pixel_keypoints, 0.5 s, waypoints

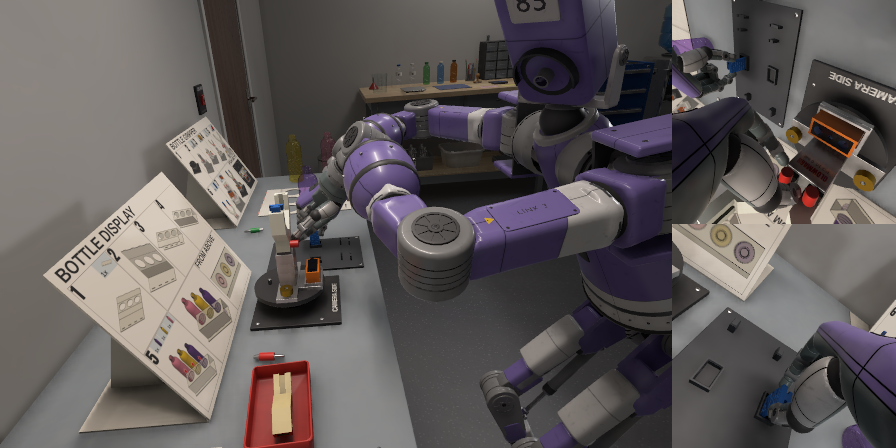R -54 20 1073, 7 91 41, -100 7 4, 8, tips 15 32 124, 15 65 125, 7 44 70, -10 41 61. L -73 23 831, -72 69 -12, -1 -19 -98, 11, tips 15 -29 124, 15 -66 125, 6 -44 74, -10 -40 66. Base. Camera 1354, -7 -91 -41

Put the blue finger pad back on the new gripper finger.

R473443500481509500474509500t501518495i502483495m500500496r500501496 L513454499469514503470517496t500500500i500501500m500500500r500500500 B500500500
